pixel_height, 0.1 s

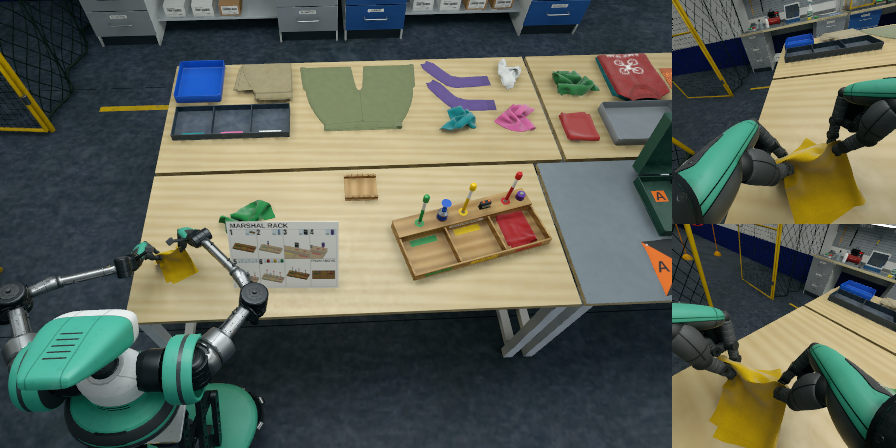R -615 1619 911, -38 91 -18, -42 0 91, 0, tips 15 39 125, 16 53 126, 7 45 62, -10 43 56, -22 42 51. L -695 1620 875, 39 90 18, 43 0 -90, 0, tips 14 -39 125, 16 -52 126, 6 -45 63, -10 -43 56, -22 -42 51. Base. Camera 1725, 0 84 53, 100 0 0

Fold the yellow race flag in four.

R178245125500499500500t502522491i504479491m500500500r500500500l501499501 L157253123500500500500t506459478i509538476m500500500r500500500l501501501 B500500500
